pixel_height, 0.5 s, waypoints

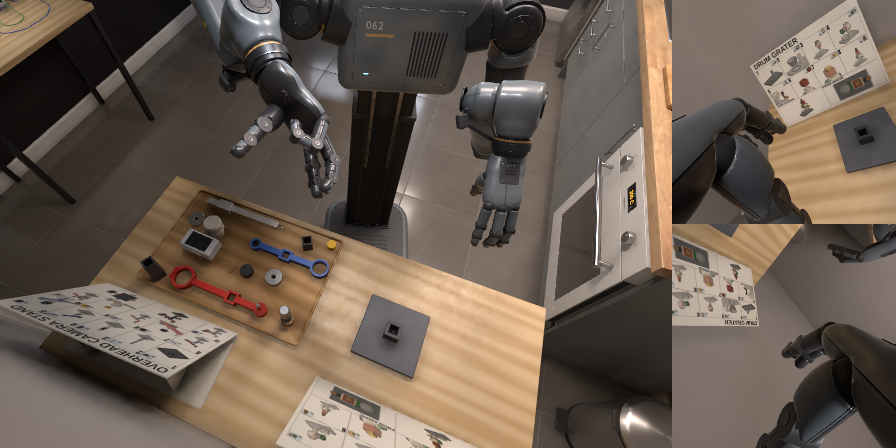R -66 364 298, -15 7 -99, 85 52 -9, 96, tips 17 -13 122, 29 106 123, 6 107 125, -13 40 67. L 294 605 379, 0 100 0, 8 0 100, 96, tips 17 13 122, 29 -106 123, 6 -107 125, -18 -107 121. Base. Camera 976, 1 86 51, 100 -1 0

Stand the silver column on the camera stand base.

R248181560544581403500t500500500m500500500r500500500 L478214371 B501500500
